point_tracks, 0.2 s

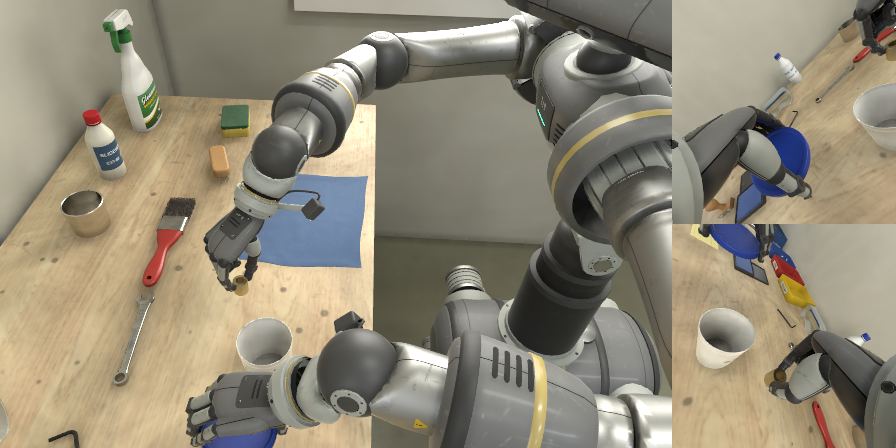R -143 83 740, -3 72 69, -72 46 -52, 8, tips 12 24 104, 13 52 105, 5 38 53, -9 34 48, -18 34 43. L -106 218 562, -19 68 70, 97 22 5, 76, tips 12 6 104, 17 -83 106, 3 -83 106, -11 -83 103, -24 -79 90. Camera 696, 1 -71 -70
0: (229.1, 220.3, 0.657)
1: (246.0, 274.5, 0.747)
2: (230.4, 284.5, 0.732)
3: (0.012, 0.024, 0.104)
4: (0.013, 0.052, 0.105)
5: (0.005, 0.038, 0.053)
6: (-0.009, 0.034, 0.048)
7: (-0.018, 0.034, 0.043)
10: (247.3, 366.1, 0.477)
11: (282.5, 426.4, 0.564)
12: (197.9, 409.4, 0.560)
13: (0.012, 0.006, 0.104)
14: (0.017, -0.083, 0.106)
15: (0.003, -0.083, 0.106)
16: (-0.011, -0.083, 0.103)
17: (-0.024, -0.079, 0.090)

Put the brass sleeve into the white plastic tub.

0: (237.4, 233.3, 0.623)
1: (251.7, 290.4, 0.711)
2: (240.5, 298.3, 0.700)
3: (0.014, 0.038, 0.100)
4: (0.015, 0.039, 0.100)
5: (0.005, 0.037, 0.053)
6: (-0.009, 0.035, 0.047)
7: (-0.018, 0.035, 0.043)
10: (247.3, 366.3, 0.477)
11: (275.9, 425.2, 0.564)
12: (204.7, 410.9, 0.560)
13: (0.009, -0.028, 0.105)
14: (0.016, -0.072, 0.107)
15: (0.004, -0.066, 0.106)
16: (-0.009, -0.072, 0.104)
17: (-0.023, -0.076, 0.091)
